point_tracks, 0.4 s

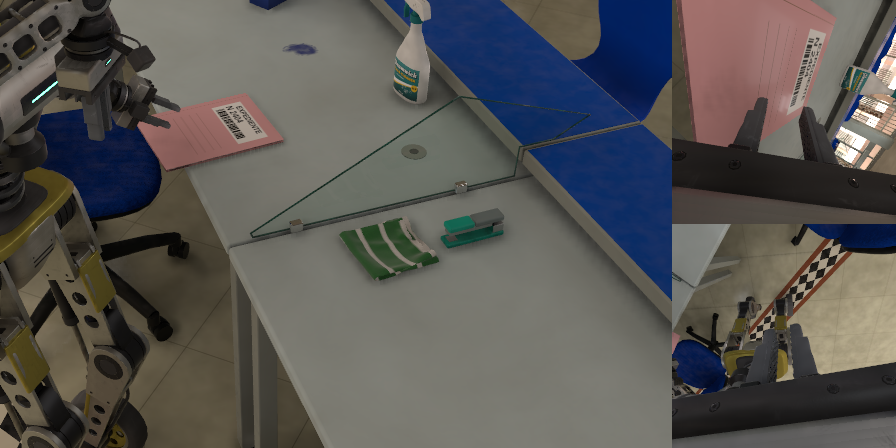R -327 -135 1391, -4 77 64, -23 61 -75, 15. L -381 -248 2298, 72 23 66, 54 -78 -31, 36. Camera 1346, 4 -77 -63
0: (88.6, 49.4, 1.314)
1: (104.0, 118.7, 1.404)
2: (93.7, 132.4, 1.377)
10: (123.8, 98.3, 2.219)
11: (174.5, 104.7, 2.290)
12: (162.6, 124.6, 2.307)

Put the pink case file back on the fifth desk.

0: (88.6, 49.4, 1.314)
1: (104.1, 118.8, 1.404)
2: (93.8, 132.5, 1.378)
10: (140.3, 91.7, 2.228)
11: (186.1, 107.4, 2.308)
12: (170.6, 125.3, 2.318)
